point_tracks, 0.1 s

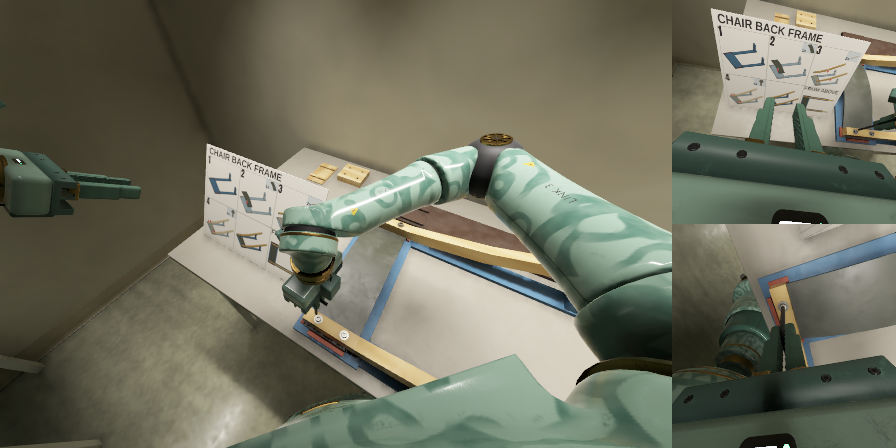R -39 155 458, -2 68 73, 56 -60 57, 5. L -354 -60 377, 41 -5 91, 83 43 -35, 24. Base. Head -14 49. Camera 607, 0 -66 -75
0: (312.8, 267.5, 0.370)
1: (312.2, 303.9, 0.451)
2: (319.7, 294.0, 0.465)
10: (-2.6, 177.8, 0.268)
11: (131.2, 192.5, 0.369)
12: (117.9, 182.6, 0.385)
base: (0.000, 0.000, 0.000)
head: (-0.248, 0.851)

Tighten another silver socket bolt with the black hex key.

0: (311.6, 270.9, 0.371)
1: (312.5, 305.2, 0.454)
2: (318.3, 297.3, 0.465)
10: (-1.4, 177.4, 0.268)
11: (131.9, 192.2, 0.370)
12: (118.6, 182.3, 0.385)
head: (-0.249, 0.851)
